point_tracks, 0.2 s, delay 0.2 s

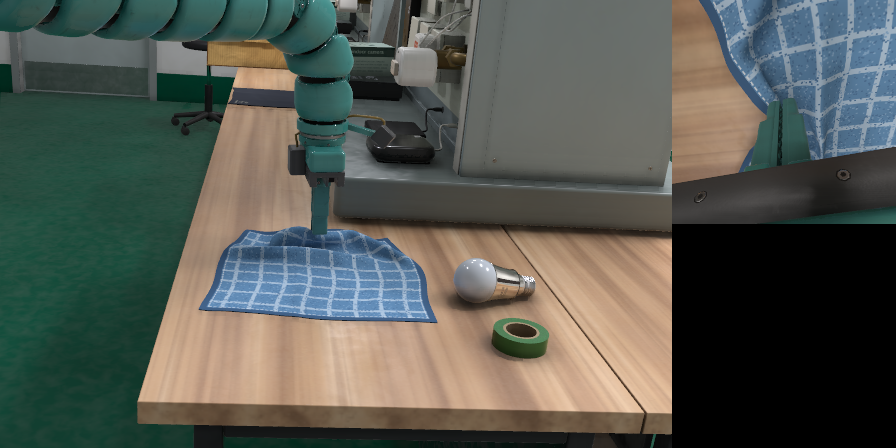R -24 1 1118, -4 94 35, 17 35 -92, 1. Camera 421, 7 -94 -34
0: (321.0, 140.9, 1.076)
1: (317.1, 220.9, 1.128)
2: (319.3, 226.1, 1.109)

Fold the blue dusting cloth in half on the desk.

0: (317.9, 147.9, 1.010)
1: (316.4, 231.9, 1.064)
2: (318.7, 237.6, 1.045)
